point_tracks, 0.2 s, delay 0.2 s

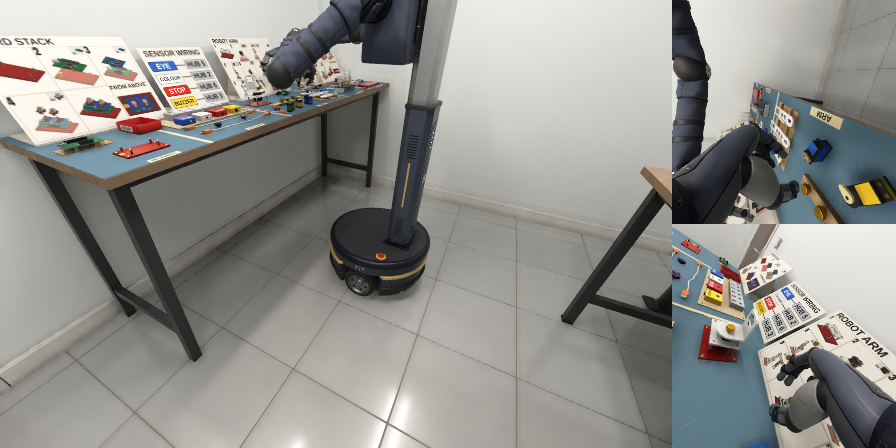R -335 -781 1452, -25 87 43, -86 1 -52, 33, tips 15 23 125, 24 71 125, 7 71 125, -10 41 66, -22 39 60. L -154 -664 1325, -40 45 80, -74 36 -57, 21, tips 15 -21 124, 15 -72 126, 6 -43 73, -10 -40 64, -21 -40 59. Base. Camera 1127, 2 -83 -55
0: (274.1, 46.0, 1.400)
1: (275.5, 73.7, 1.466)
2: (265.4, 71.0, 1.438)
3: (0.015, 0.023, 0.125)
4: (0.024, 0.071, 0.125)
5: (0.007, 0.071, 0.125)
6: (-0.010, 0.041, 0.066)
7: (-0.022, 0.039, 0.060)
10: (310.7, 59.4, 1.228)
11: (298.9, 83.0, 1.313)
12: (305.9, 82.3, 1.336)
13: (0.015, -0.021, 0.124)
14: (0.015, -0.072, 0.126)
15: (0.006, -0.043, 0.073)
16: (-0.010, -0.040, 0.064)
17: (-0.021, -0.040, 0.059)
base: (0.000, 0.000, 0.000)

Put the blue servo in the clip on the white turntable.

0: (274.1, 46.0, 1.400)
1: (275.5, 73.8, 1.466)
2: (265.5, 71.0, 1.439)
4: (0.024, 0.070, 0.125)
5: (0.007, 0.070, 0.125)
6: (-0.010, 0.041, 0.065)
7: (-0.021, 0.039, 0.060)
10: (316.9, 64.9, 1.242)
11: (304.4, 87.8, 1.325)
12: (311.1, 86.9, 1.350)
15: (0.006, -0.043, 0.075)
16: (-0.010, -0.040, 0.066)
17: (-0.021, -0.040, 0.058)
